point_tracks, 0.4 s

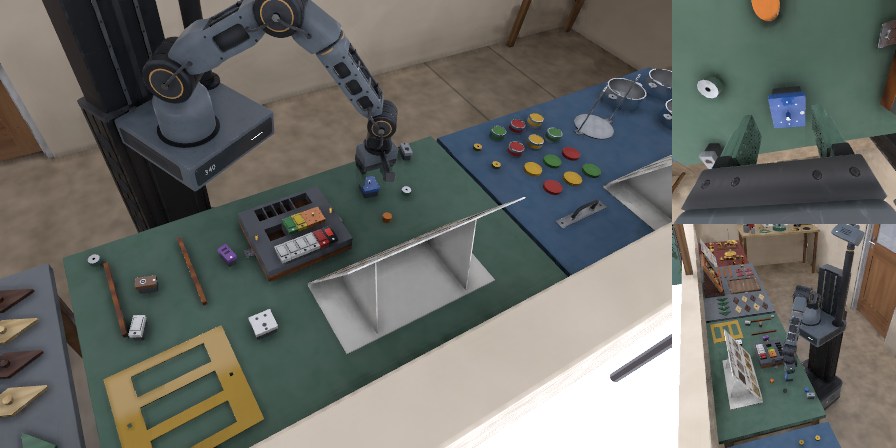R 100 -131 1211, -6 63 78, -91 28 -30, 64. Base. Camera 919, 6 -62 -78
0: (377.7, 140.5, 1.117)
1: (385.3, 170.8, 1.223)
2: (357.9, 178.5, 1.198)
base: (0.000, 0.000, 0.000)

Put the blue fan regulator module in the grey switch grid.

0: (374.0, 147.6, 1.136)
1: (382.4, 177.5, 1.240)
2: (354.4, 183.6, 1.219)
